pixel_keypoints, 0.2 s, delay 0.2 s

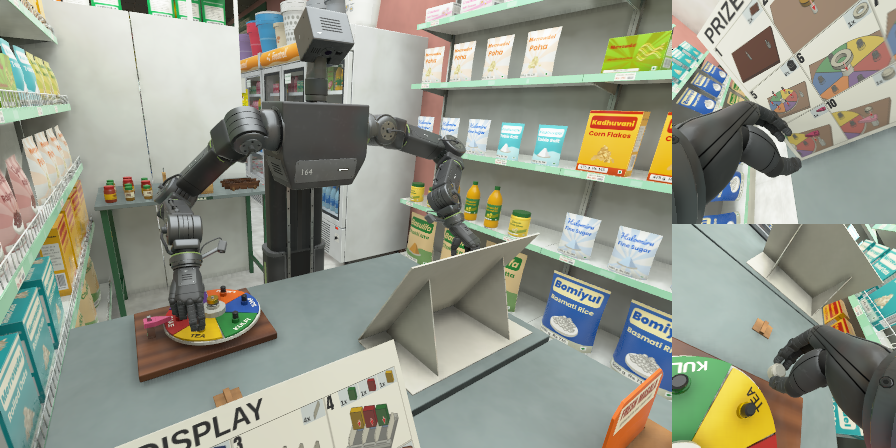R -294 208 728, -3 95 32, 35 31 -89, 16, tips 13 25 104, 20 52 106, 6 53 105, -8 35 49, -18 34 44. L 370 116 999, -3 95 32, -71 -25 66, 31, tips 13 -17 105, 20 -61 106, 6 -61 106, -9 -34 56, -18 -33 50. Base. Camera 540, 3 -95 -32

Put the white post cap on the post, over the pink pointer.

R313545546321615534320622553t501509498i499494498m500497499r500499500l500500500 L631500500618555497631561503t501500500m500500500r500500500l500500500 B500500500
